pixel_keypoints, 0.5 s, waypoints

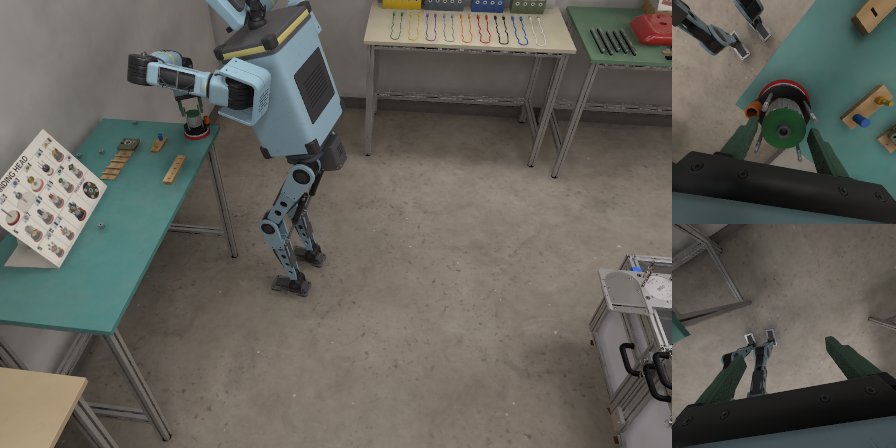R -405 -746 2386, 2 73 69, 34 -65 68, 110. L -612 -479 2205, 1 72 69, -93 26 -25, 68. Base. Camera 2107, -2 -72 -70

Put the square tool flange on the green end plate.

R408219499405266500418248500 L336282480333324481353318481 B500500500
